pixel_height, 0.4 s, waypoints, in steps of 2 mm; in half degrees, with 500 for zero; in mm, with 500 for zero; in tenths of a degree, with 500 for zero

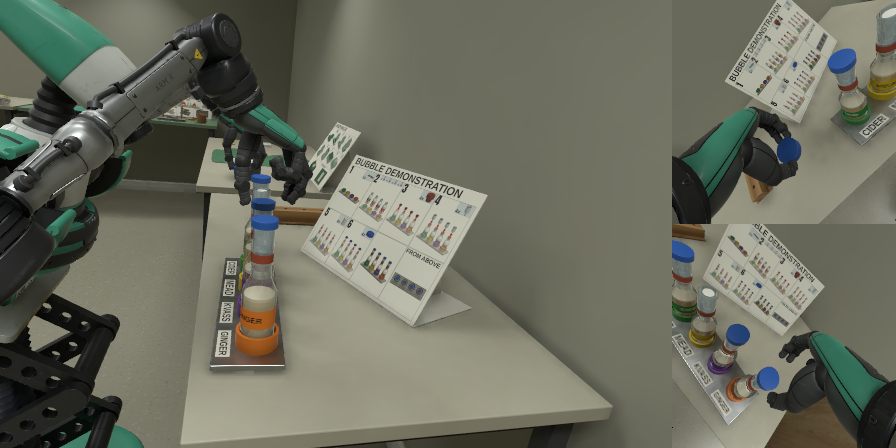R -81 163 625, 0 100 0, 82 0 58, 56, tips 15 11 124, 24 82 125, 7 83 125, -10 40 66, -22 39 60. L -211 214 1076, 0 100 1, -100 0 2, 34, tips 15 -22 124, 25 -71 125, 6 -71 125, -10 -42 56, -22 -42 51. Base. Camera 1231, 4 30 95, 99 -12 0

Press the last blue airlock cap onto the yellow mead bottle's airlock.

R268194534500500500501t500500500i500500500m500501500r500500499l500500500 L250157530500505500485t502476493i498512497m499511497r500500500l500500500
